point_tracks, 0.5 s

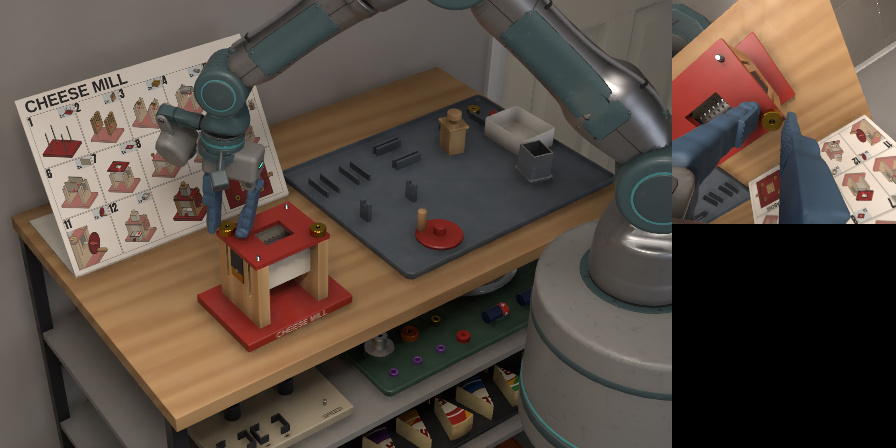R -180 -2 1711, -11 79 61, -96 -24 14, 31. Base. Camera 1165, 1 -81 -59
0: (220.7, 157.2, 1.638)
1: (233.1, 225.8, 1.708)
2: (201.5, 217.8, 1.715)
base: (0.000, 0.000, 0.000)

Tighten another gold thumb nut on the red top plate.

0: (226.1, 156.0, 1.638)
1: (233.4, 223.7, 1.711)
2: (199.9, 220.6, 1.702)
